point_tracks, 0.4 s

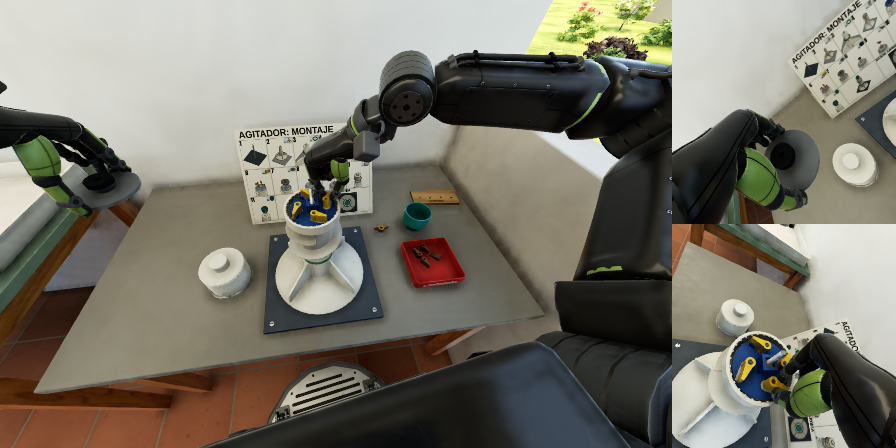R -17 -60 443, -1 64 77, -93 -28 23, 0, tips 15 36 124, 17 55 126, 7 45 63, -10 42 56, -22 42 51. L -353 -55 336, 0 64 77, 8 76 -64, 80, tips 15 -3 124, 20 -99 126, 4 -97 126, -12 -94 121, -28 -95 107. Camera 582, 0 -64 -77
0: (324.7, 135.7, 0.351)
1: (331.2, 194.0, 0.441)
2: (321.8, 191.5, 0.446)
3: (0.015, 0.036, 0.124)
4: (0.017, 0.055, 0.126)
5: (0.007, 0.045, 0.063)
6: (-0.010, 0.042, 0.056)
7: (-0.022, 0.042, 0.051)
10: (11.0, 101.5, 0.244)
11: (78.1, 210.4, 0.304)
12: (118.0, 166.2, 0.368)
13: (0.015, -0.003, 0.124)
14: (0.020, -0.099, 0.126)
15: (0.004, -0.097, 0.126)
16: (-0.012, -0.094, 0.121)
17: (-0.028, -0.095, 0.107)

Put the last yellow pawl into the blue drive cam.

0: (324.5, 138.9, 0.355)
1: (331.0, 196.1, 0.445)
2: (321.7, 193.5, 0.449)
3: (0.016, 0.046, 0.120)
4: (0.018, 0.044, 0.122)
7: (-0.021, 0.042, 0.051)
10: (11.2, 101.3, 0.244)
11: (81.6, 206.4, 0.308)
12: (115.6, 168.9, 0.363)
13: (0.015, -0.024, 0.124)
14: (0.019, -0.090, 0.128)
15: (0.005, -0.086, 0.126)
16: (-0.012, -0.093, 0.122)
17: (-0.028, -0.096, 0.107)
